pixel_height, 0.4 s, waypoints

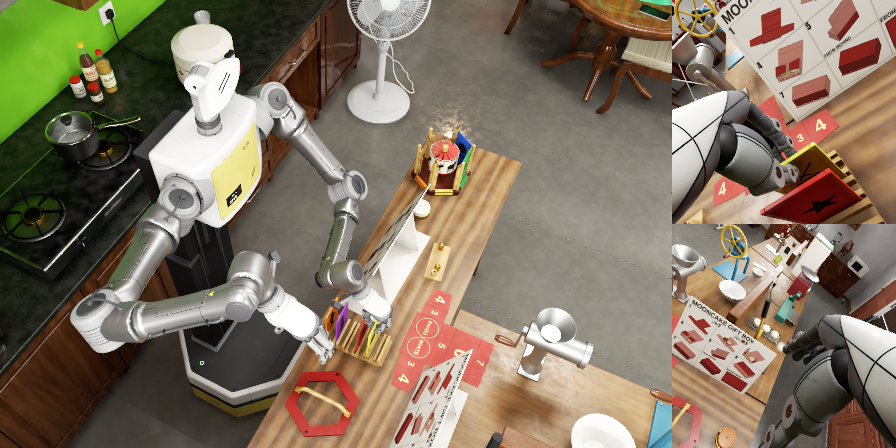R -58 1256 626, 0 100 0, 89 0 -45, 104, tips 9 -10 133, 25 112 135, 6 113 135, -11 113 131. L 139 1738 907, 0 100 0, -90 0 44, 3, tips 17 -40 134, 26 -59 135, 7 -58 136, -11 -44 71. Base. Camera 1898, 1 80 60, 100 -1 0

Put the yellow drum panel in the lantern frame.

R303337642t500500500i500500500m500500500 L375318205500500500498t502483494i498506497m499508496r500500497 B500500500
